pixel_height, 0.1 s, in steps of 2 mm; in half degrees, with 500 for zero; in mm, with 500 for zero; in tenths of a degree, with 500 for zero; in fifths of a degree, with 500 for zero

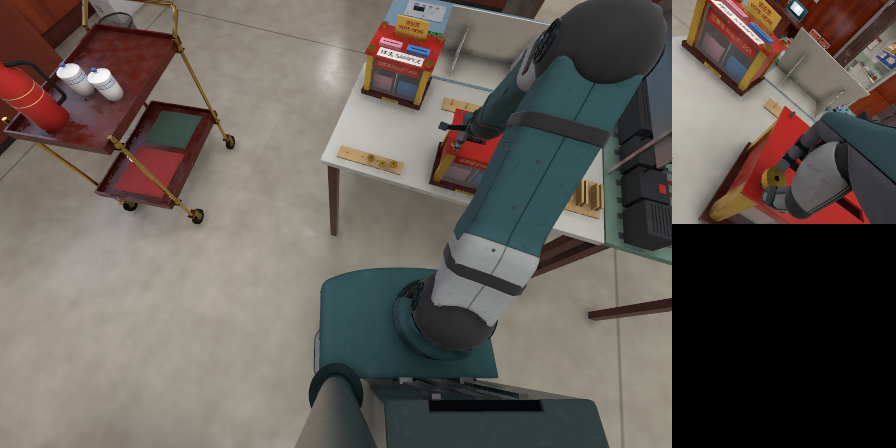R 366 697 580, -2 100 2, 41 -1 91, 11, tips 14 29 124, 15 64 125, 7 45 63. Base. Head 0 66. Camera 1716, 0 91 41, 100 0 0

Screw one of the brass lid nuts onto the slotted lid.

R456142508499497499489t501516495i502486495m500500500 B500500500
